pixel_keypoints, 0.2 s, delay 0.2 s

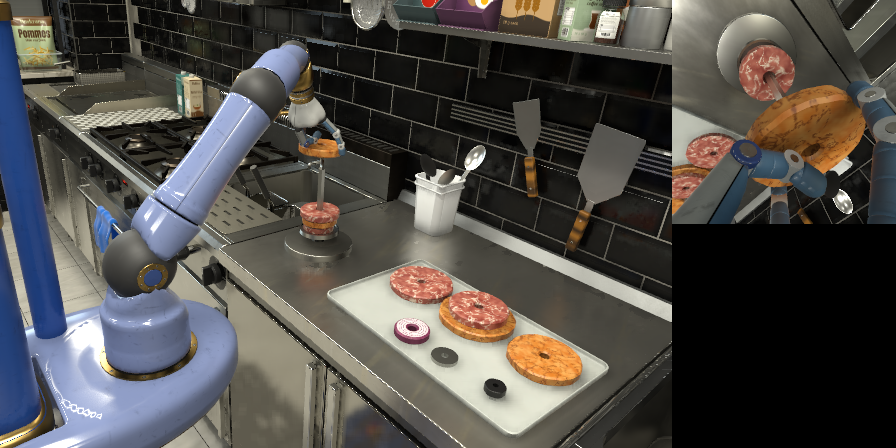R -54 -187 1352, 17 74 65, 59 -60 54, 94, tips 0 24 105, 64 31 149, -63 29 149. Base. Camera 673, 6 -91 -41

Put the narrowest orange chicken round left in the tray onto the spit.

R469343511467419513490389507t500500500i480496503m520496503 B500500500
